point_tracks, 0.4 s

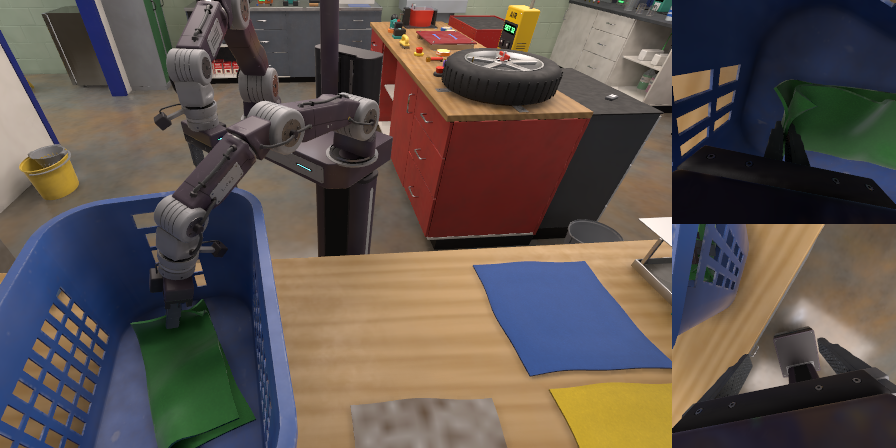R -286 -102 856, -1 78 63, -76 -41 50, 110. L -343 199 744, -30 80 52, 42 60 -68, 6. Camera 1570, 1 -78 -63
0: (205.3, 134.0, 0.780)
1: (233.0, 190.6, 0.823)
2: (200.7, 171.4, 0.888)
10: (175.1, 276.7, 0.682)
11: (171.9, 323.2, 0.735)
12: (170.5, 313.4, 0.753)

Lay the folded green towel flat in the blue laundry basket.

0: (205.3, 134.0, 0.780)
1: (233.1, 190.5, 0.824)
2: (200.7, 171.3, 0.888)
10: (173.0, 271.9, 0.674)
11: (170.4, 323.0, 0.721)
12: (168.1, 305.9, 0.752)
